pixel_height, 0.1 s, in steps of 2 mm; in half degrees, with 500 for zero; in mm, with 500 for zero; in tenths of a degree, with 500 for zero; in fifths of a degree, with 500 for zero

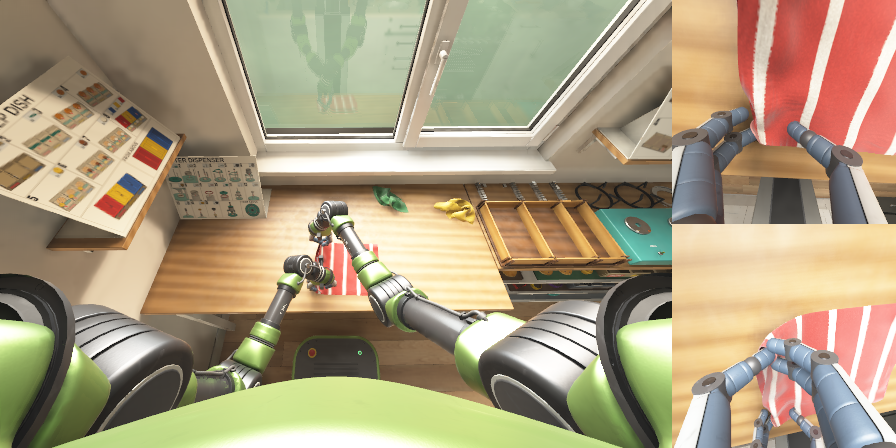R -46 861 444, 13 99 0, 99 -13 -1, 0, tips 0 -18 142, 12 -9 142, -12 -8 142. L -50 911 267, 0 100 0, 100 0 -1, 36, tips 0 12 146, 12 -47 148, -12 -35 147. Base. Head 0 58. Camera 1709, 0 85 53, 100 0 0

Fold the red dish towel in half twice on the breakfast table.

R324241424t500519492i500488492m500488492 L323286398500500501499t500500500i500502500m500500500 B500500500
